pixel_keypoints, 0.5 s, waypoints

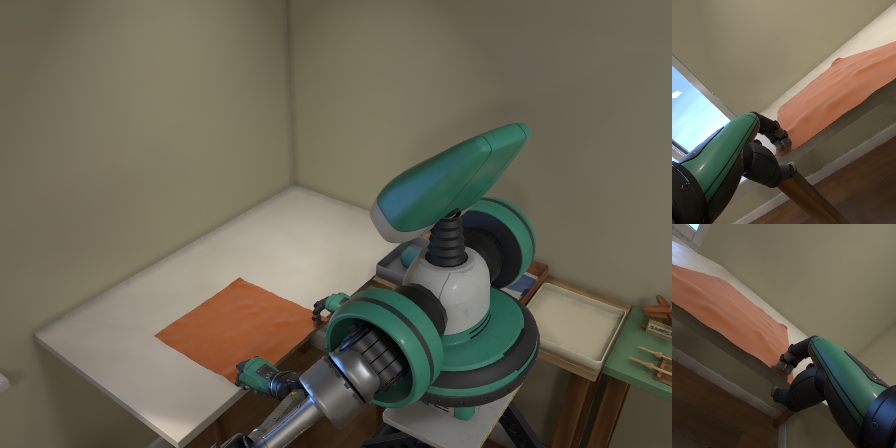R -34 274 1621, -41 60 69, -72 -67 16, 26, tips 15 27 125, 24 67 125, 6 67 126, -10 40 66, -21 39 60. L -203 387 1433, -38 58 72, 66 72 -22, 25, tips 15 -27 125, 24 -66 125, 6 -67 125, -10 -40 66, -22 -39 60. Base. Camera 1072, 0 -86 -51

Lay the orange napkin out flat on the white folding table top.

R505615501490654502481639500t500503500i500498500m500498499r500501500l501500500 L430708499420745501410727499t500496499i500501500m500502500r500500500l501500500 B500500500
